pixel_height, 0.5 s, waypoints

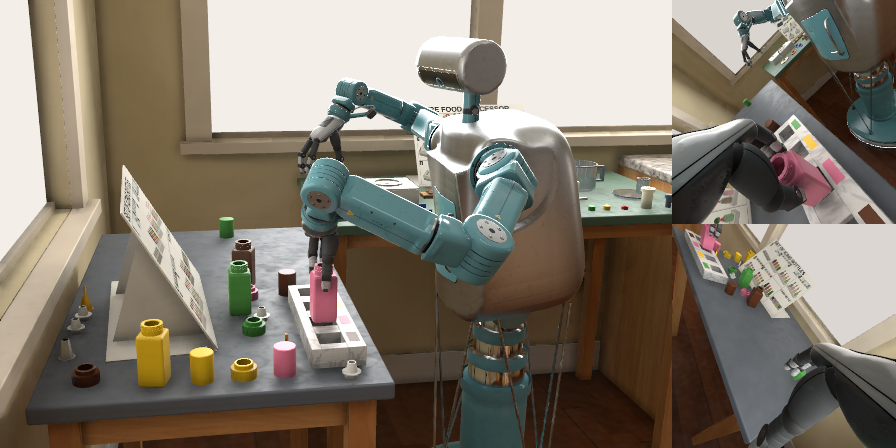R -30 406 2056, 0 100 0, -81 0 -59, 96, tips 15 -12 123, 21 106 124, 4 106 125. L -20 466 1329, 0 100 0, 18 0 -98, 38, tips 15 -17 125, 20 -70 125, 4 -70 125. Base. Camera 588, 0 26 96, 100 -1 0

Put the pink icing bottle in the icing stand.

R323166182 L322279117500502500485t502471493i500518495m500510497
